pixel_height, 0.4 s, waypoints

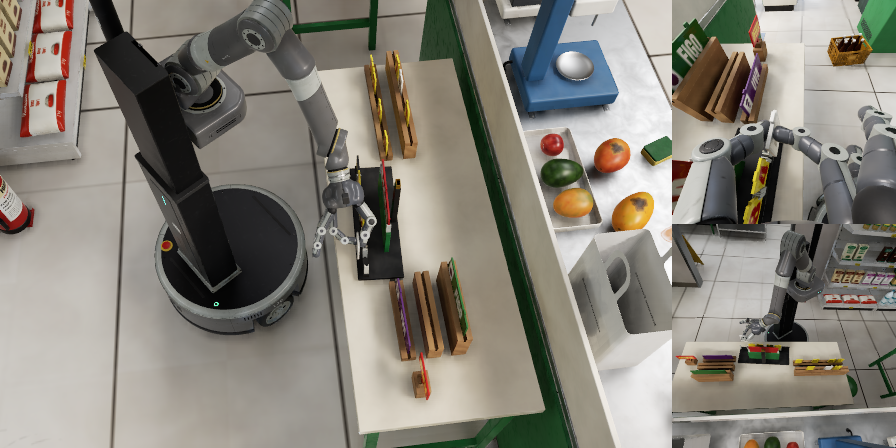R 27 1632 850, 20 64 -74, -98 10 -17, 0, tips 0 -26 174, 30 103 172, 0 -5 165, -30 103 172. Base. Camera 1798, -1 87 49, 100 1 0

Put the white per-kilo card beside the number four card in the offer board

R359246150500499500500t500520491i500500500m500486491r500500500 B500500500
